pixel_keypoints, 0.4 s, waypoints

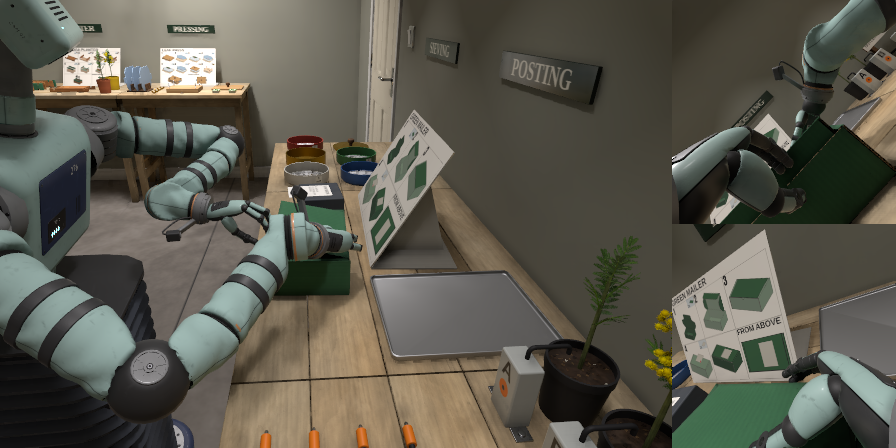R -6 24 876, -15 -5 99, 96 24 16, 76, tips 10 -5 104, 18 84 105, 3 84 105. L -156 23 882, 66 68 31, -75 59 31, 27, tips 12 -20 104, 18 -59 105, 3 -62 106. Base. Camera 1318, 1 -90 -44

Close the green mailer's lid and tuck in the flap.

R499529502472520507516524499t494501499i500499500m500499500 L377427477414499477428481478t500499500i500501500m500502500 B500500500
